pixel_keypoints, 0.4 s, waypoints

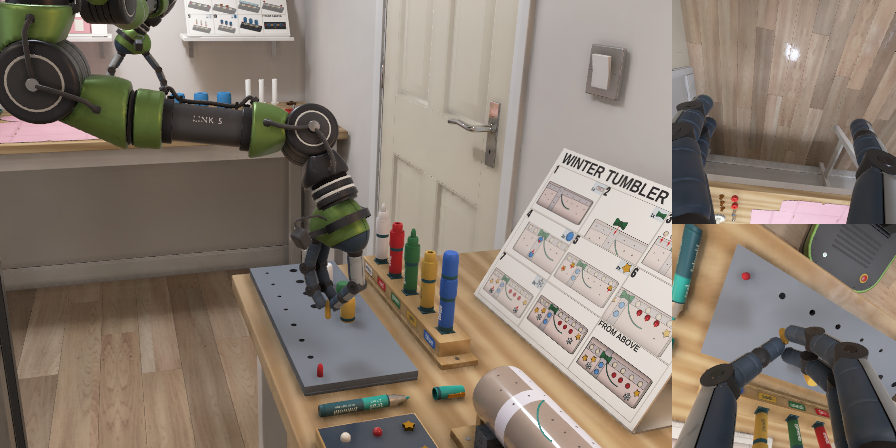R -6 107 1008, -10 91 39, -77 -32 55, 0, tips 0 -8 145, 12 9 146, -12 4 145. L -524 -359 1842, -2 94 33, -93 10 -35, 126, tips 0 75 145, 12 -74 147, -12 -74 147. Base. Camera 519, 2 -94 -33

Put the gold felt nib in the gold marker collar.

R590395553581511552570504551t500503499i500494498m500500500 L297225500 B500500500
